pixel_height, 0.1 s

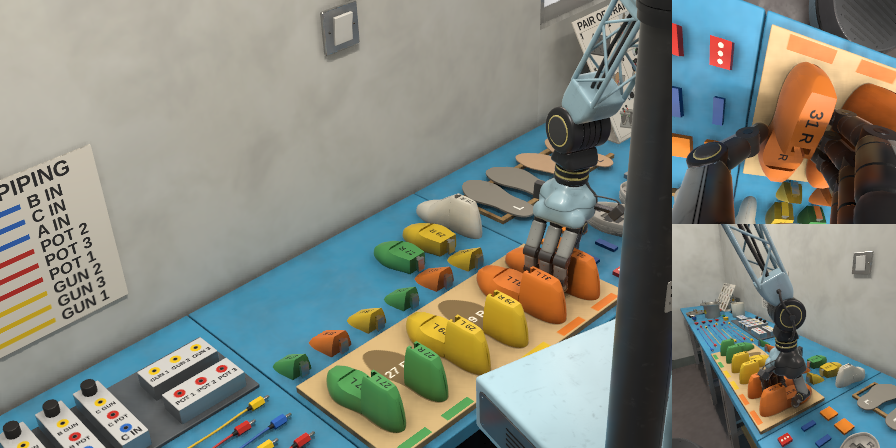R 323 1021 1450, -8 100 -2, -60 -6 -80, 50, tips 0 -32 176, 30 50 178, 0 41 180, -30 41 180. Camera 1067, -5 53 85, 100 9 0

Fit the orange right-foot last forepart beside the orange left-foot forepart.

R558262046500500500498t500488500i500500500m500505500r500508500
